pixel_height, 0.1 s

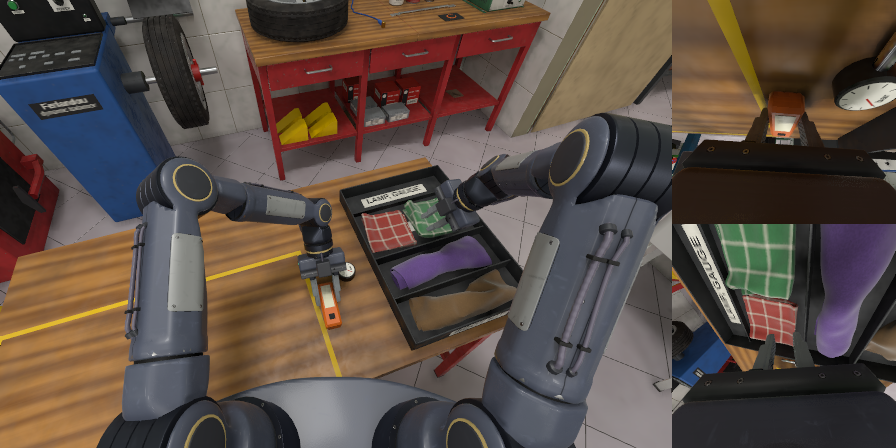R 240 633 499, -40 89 20, 31 34 -89, 25. L -21 738 336, 14 79 -60, 97 0 23, 40. Base. Head 0 52. Camera 758, 0 79 61, 100 0 0

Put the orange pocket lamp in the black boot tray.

R429220125 L326295027500499500488 B500500500
